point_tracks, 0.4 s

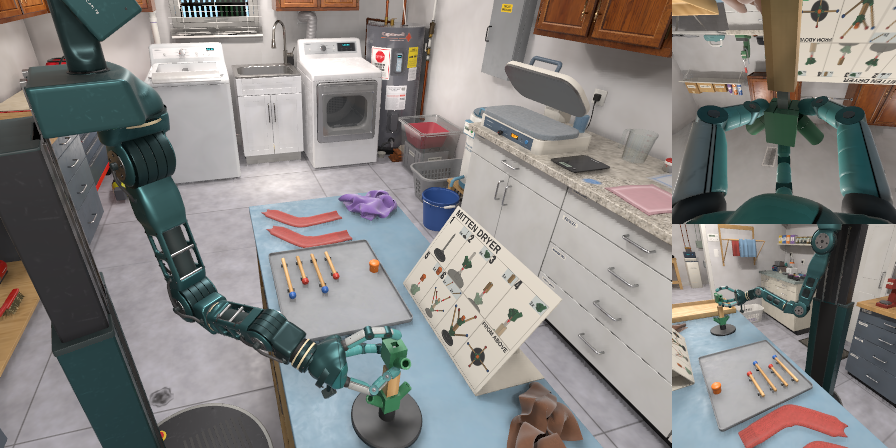R 107 257 793, 99 -5 14, -12 -87 48, 56, tips 0 -29 151, 24 14 151, -46 26 153. Base. Camera 834, 1 -85 -52
0: (328.7, 360.6, 0.776)
1: (393.1, 374.8, 0.775)
2: (386.1, 334.9, 0.811)
3: (0.000, -0.029, 0.151)
4: (0.024, 0.014, 0.151)
5: (-0.046, 0.026, 0.153)
base: (0.000, 0.000, 0.000)

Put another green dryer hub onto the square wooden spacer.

0: (328.4, 363.8, 0.781)
1: (391.7, 373.9, 0.783)
2: (386.2, 342.0, 0.812)
3: (0.000, -0.018, 0.147)
4: (0.010, 0.006, 0.145)
base: (0.000, 0.000, -0.001)
